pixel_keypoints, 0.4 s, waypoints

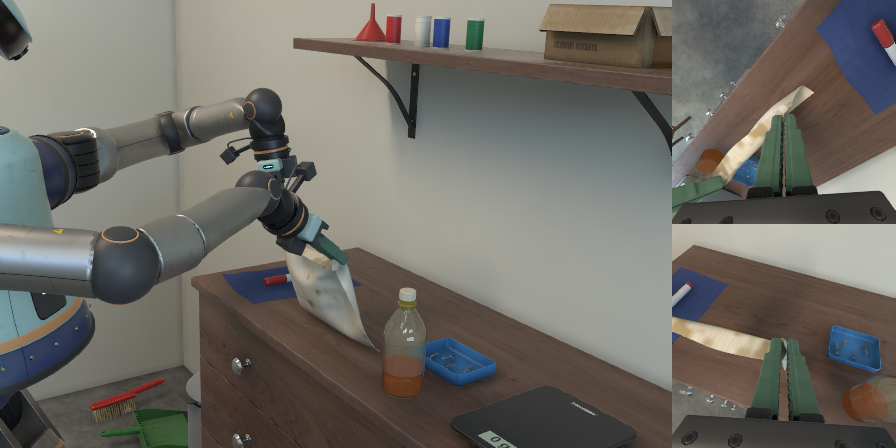R 2 54 1284, 51 43 74, 75 20 -63, 6. L -92 12 1413, 16 96 23, 13 -25 96, 2. Camera 581, 3 -96 -28

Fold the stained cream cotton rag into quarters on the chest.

R455466483491503487505508485 L435372487448467490445472486
